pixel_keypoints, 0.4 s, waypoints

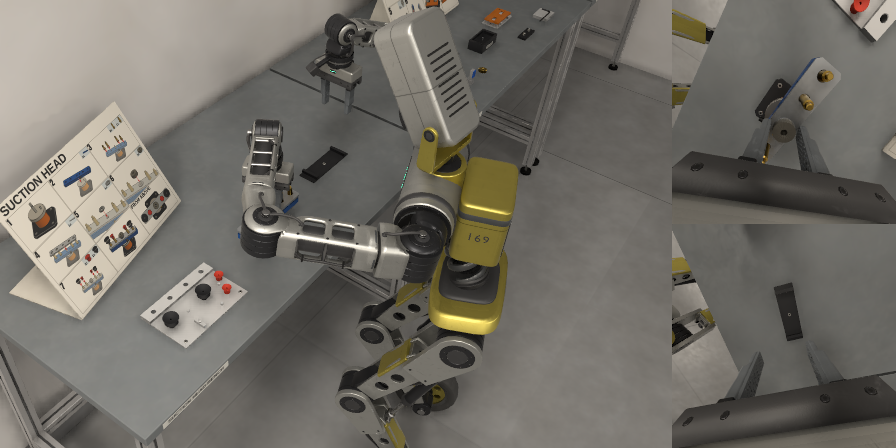R 2 -308 1867, -5 73 69, -81 -43 40, 60. L -161 -48 1738, -5 72 69, -98 -18 12, 36. Base. Camera 2118, 5 -72 -69

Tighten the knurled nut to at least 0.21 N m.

R502258500 L431411500423476491442462509 B500500500
